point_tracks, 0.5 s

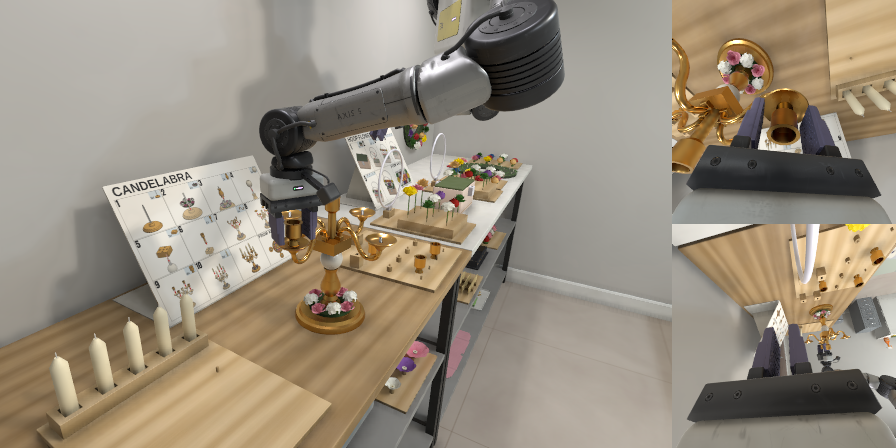R 134 -290 1303, -31 93 -18, 85 19 -48, 15. L -74 15 693, -1 93 36, -88 16 -44, 46. Base. Camera 473, 2 -94 -34
0: (386.8, 101.4, 1.324)
1: (371.3, 133.3, 1.311)
2: (381.0, 134.2, 1.294)
10: (290.2, 163.0, 0.649)
11: (274.3, 234.8, 0.678)
12: (309.7, 228.2, 0.707)
base: (0.000, 0.000, 0.000)

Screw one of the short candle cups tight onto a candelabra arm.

0: (386.9, 101.4, 1.325)
1: (371.4, 133.3, 1.312)
2: (381.0, 134.3, 1.295)
10: (290.5, 163.1, 0.649)
11: (282.3, 238.3, 0.665)
12: (302.2, 225.1, 0.721)
